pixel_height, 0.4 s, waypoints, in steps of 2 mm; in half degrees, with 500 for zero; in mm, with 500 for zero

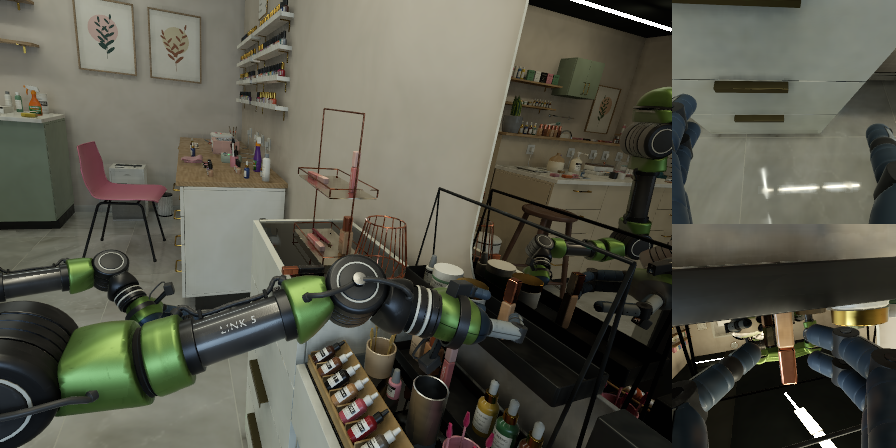R 261 256 471, 80 20 57, -58 -1 81, 36, tips 0 -27 145, 12 26 147, -12 26 146. L -294 556 751, 72 65 23, 29 2 -96, 126, tips 0 75 145, 12 -74 147, -12 -74 147. Camera 1231, 3 30 95, 99 -11 0

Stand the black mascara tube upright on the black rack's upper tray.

R455287498545515513501t500500500i500500500m500500500 L188336337
